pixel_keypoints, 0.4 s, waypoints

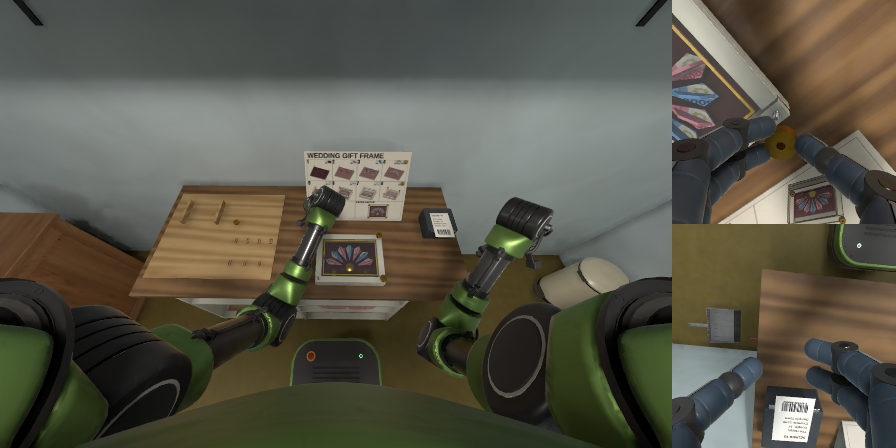R 470 97 675, 0 54 84, -98 15 -10, 31, tips 0 -25 145, 12 24 147, -12 24 146. L -71 10 864, 0 52 85, -70 -61 37, 15, tips 0 16 144, 12 -15 146, -12 -16 146. Base. Head 0 57. Camera 1654, 0 -53 -85

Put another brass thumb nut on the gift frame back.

R681517500661544499647549501t500499500i500499500m500500500 L479477502480501499484506505t500492498i500506498m500508497 B500500500
